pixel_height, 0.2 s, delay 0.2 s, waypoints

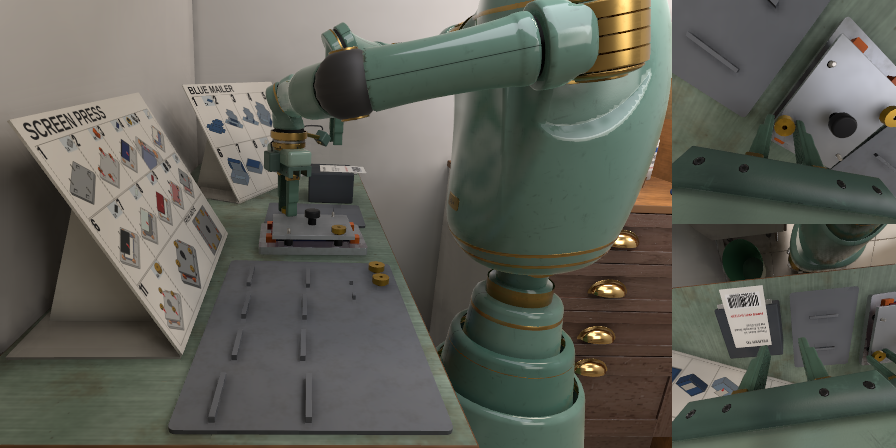R 8 172 1177, 0 100 0, 19 0 -98, 40. L -82 280 948, 0 100 0, 47 0 -88, 27. Base. Camera 334, 2 31 95, 100 -5 0

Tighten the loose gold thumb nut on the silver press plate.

R335137162 L286207054501501500495 B500500500
